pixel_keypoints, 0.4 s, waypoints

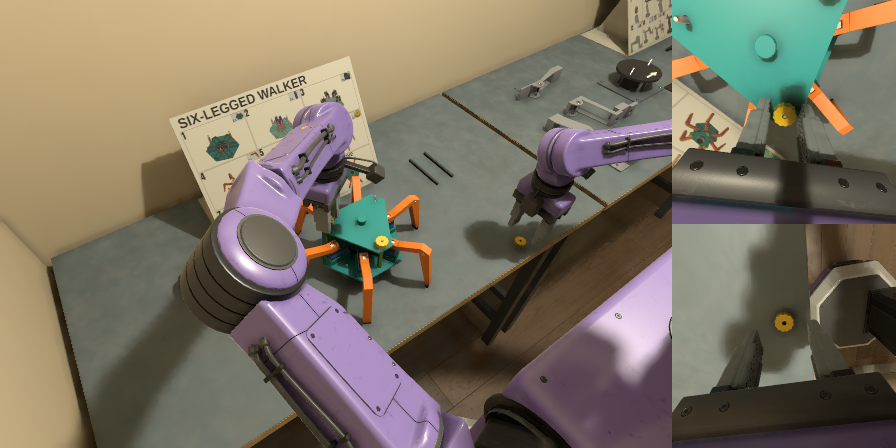R 403 9 883, 2 64 77, 58 62 -53, 50. L -16 -11 806, 2 65 76, -36 71 -60, 32. Base. Camera 745, -2 -64 -77

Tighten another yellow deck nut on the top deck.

R709445500675490500702521500 L488421499488499508494482491 B500500500
